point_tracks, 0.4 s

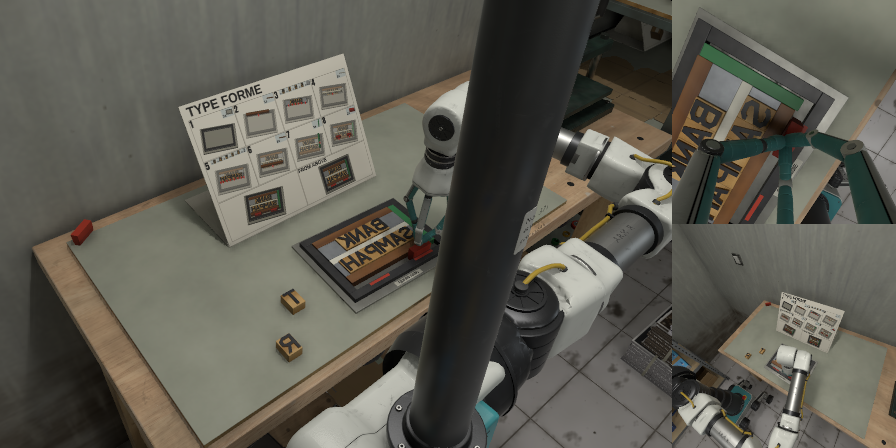R 173 30 1160, -7 72 69, 61 58 -54, 0, tips 0 -3 199, 5 3 199, -3 4 199. Base. Camera 854, 5 -74 -67
0: (430.3, 193.4, 1.076)
1: (415.8, 234.4, 1.165)
2: (422.5, 240.2, 1.154)
3: (0.000, -0.003, 0.199)
4: (0.005, 0.003, 0.199)
5: (-0.003, 0.004, 0.199)
base: (0.000, 0.000, 0.000)

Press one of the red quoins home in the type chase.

0: (434.7, 195.1, 1.067)
1: (411.9, 228.0, 1.166)
2: (421.9, 238.7, 1.152)
3: (0.000, -0.012, 0.199)
4: (0.010, 0.006, 0.199)
5: (-0.011, 0.006, 0.199)
